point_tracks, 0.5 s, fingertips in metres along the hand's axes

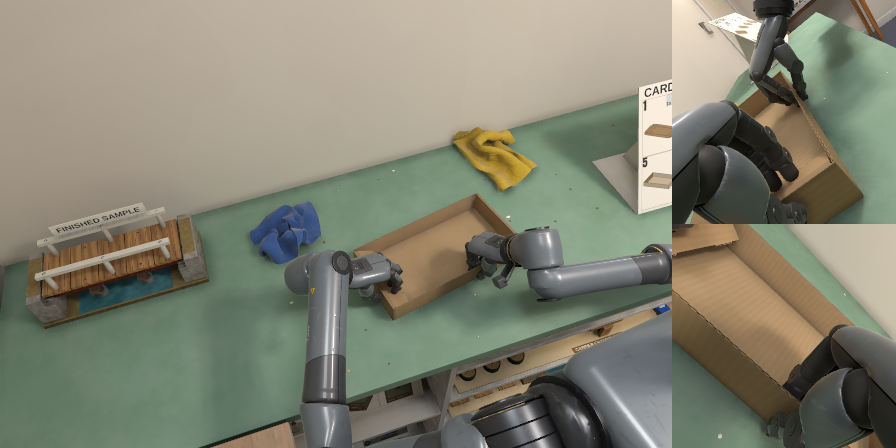R 314 106 1187, 6 62 78, -56 -62 54, 0, tips 17 39 123, 24 52 125, 6 51 123, -13 49 120. L 104 143 1143, 32 49 81, -83 55 -1, 19, tips 17 -29 123, 25 -64 124, 6 -66 124, -14 -62 122. Camera 1027, -7 -63 -77
0: (485.4, 238.4, 1.094)
1: (480.0, 274.1, 1.182)
2: (473.7, 268.0, 1.193)
3 thumb: (0.017, 0.039, 0.123)
4 index: (0.024, 0.052, 0.125)
5 middle: (0.006, 0.051, 0.123)
6 ring: (-0.013, 0.049, 0.120)
10: (369.2, 266.0, 1.046)
11: (376.4, 295.2, 1.143)
12: (391.8, 285.0, 1.143)
13 thumb: (0.017, -0.029, 0.123)
14 index: (0.025, -0.064, 0.124)
15 middle: (0.006, -0.066, 0.124)
16 ring: (-0.014, -0.062, 0.122)

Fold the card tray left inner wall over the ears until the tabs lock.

0: (484.3, 241.1, 1.103)
1: (479.8, 276.7, 1.191)
2: (473.4, 270.7, 1.202)
3 thumb: (0.022, 0.076, 0.102)
4 index: (0.022, 0.026, 0.112)
5 middle: (0.006, 0.044, 0.119)
6 ring: (-0.013, 0.045, 0.119)
10: (379.0, 261.7, 1.057)
11: (376.8, 295.7, 1.149)
12: (393.1, 286.7, 1.155)
13 thumb: (0.018, -0.028, 0.123)
14 index: (0.025, -0.065, 0.124)
16 ring: (-0.014, -0.061, 0.121)
